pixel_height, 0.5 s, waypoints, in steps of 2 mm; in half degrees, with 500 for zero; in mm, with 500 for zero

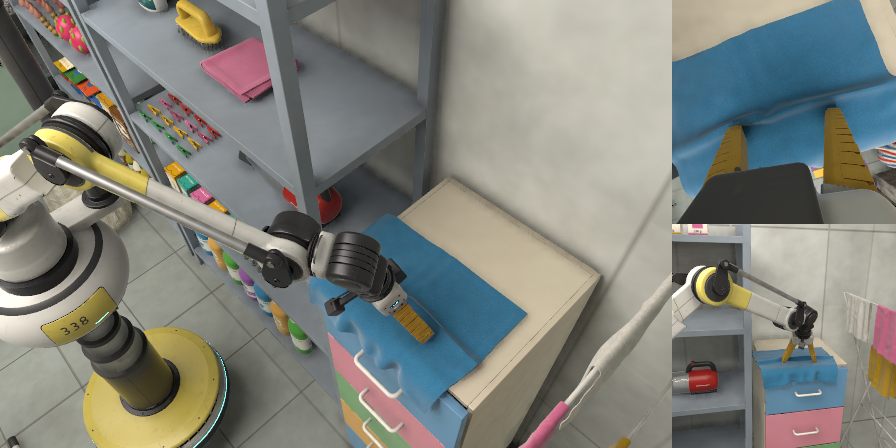R 53 901 515, 31 93 21, 56 0 -83, 111. Camera 1927, -6 78 63, 100 8 0

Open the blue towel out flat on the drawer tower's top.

R404307513500500500499
